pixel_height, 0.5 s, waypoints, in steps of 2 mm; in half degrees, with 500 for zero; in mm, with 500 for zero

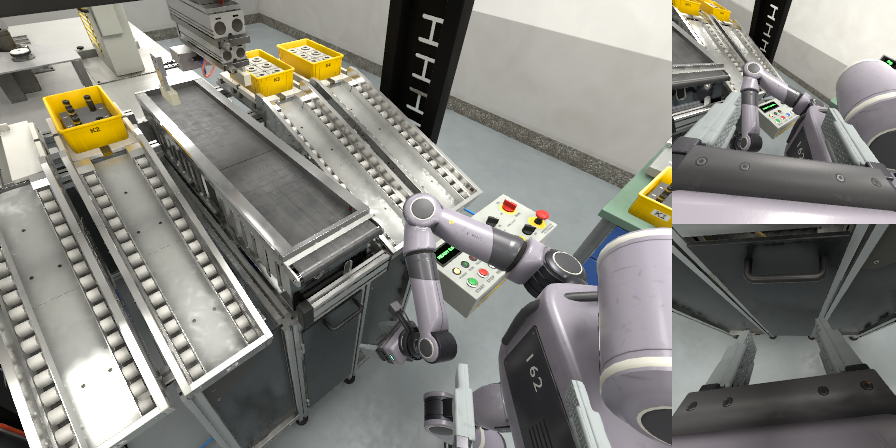R 121 822 413, -50 74 45, 65 -2 76, 70. L 192 358 126, 24 13 96, 96 -17 -22, 94. Camera 1568, 2 70 71, 100 -2 0

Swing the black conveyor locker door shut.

done
